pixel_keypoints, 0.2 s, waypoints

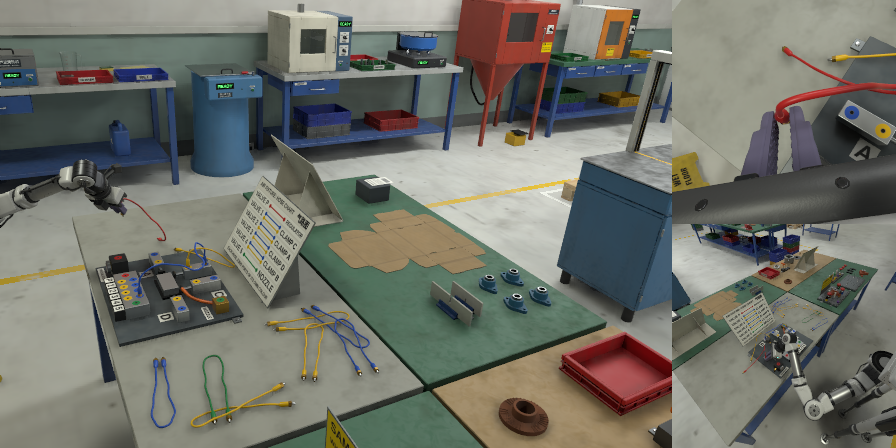R -706 -47 1892, 14 46 88, 95 17 -24, 13. Base. Camera 1003, 5 -90 -43

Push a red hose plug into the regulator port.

R263470482280496482285499483 B500500500
